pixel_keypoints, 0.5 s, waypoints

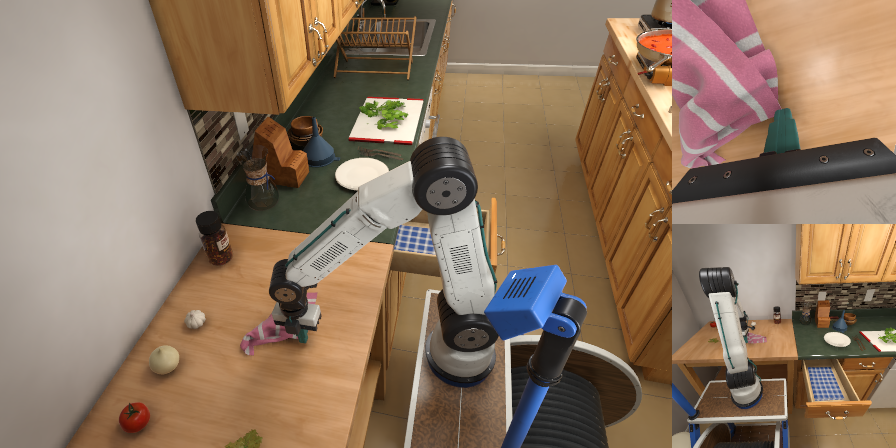R -87 299 1164, 11 75 66, 96 9 -26, 0. Camera 1924, -8 -75 -66

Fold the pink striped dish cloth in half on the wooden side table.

R459627503462668504472670502
